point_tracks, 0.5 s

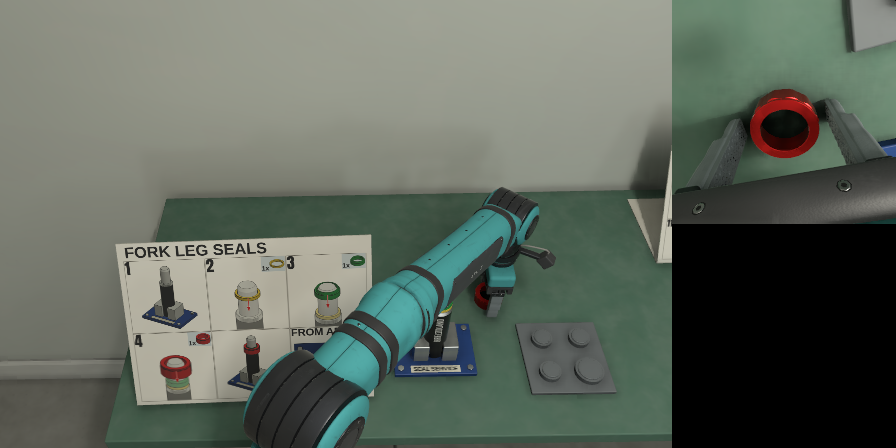R 305 141 1275, 2 69 72, -3 73 -69, 72. Base. Camera 1041, -2 -69 -72
0: (498.1, 254.3, 1.188)
1: (485.3, 275.6, 1.307)
2: (491.3, 312.7, 1.243)
base: (0.000, 0.000, 0.000)

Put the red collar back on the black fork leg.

0: (498.5, 254.1, 1.189)
1: (486.4, 280.9, 1.298)
2: (490.7, 306.8, 1.253)
